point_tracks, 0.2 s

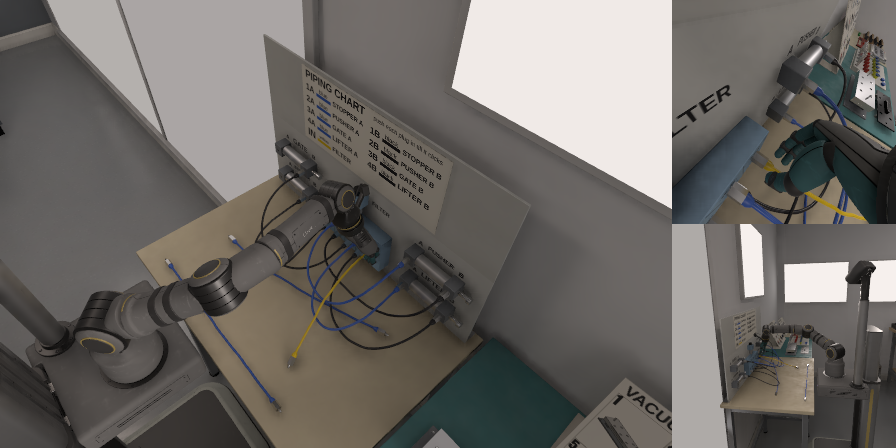R 74 64 1150, -1 27 96, 61 77 -20, 20, tips 13 23 104, 18 55 105, 3 56 106. Base. Camera 1058, 1 -66 -75
0: (368.1, 237.3, 1.034)
1: (359.4, 242.3, 1.154)
2: (369.3, 254.8, 1.146)
3: (0.013, 0.023, 0.104)
4: (0.018, 0.055, 0.105)
5: (0.003, 0.056, 0.106)
base: (0.000, 0.000, 0.000)

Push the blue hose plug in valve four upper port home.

0: (358.9, 228.0, 1.043)
1: (355.1, 238.3, 1.162)
2: (365.5, 249.7, 1.149)
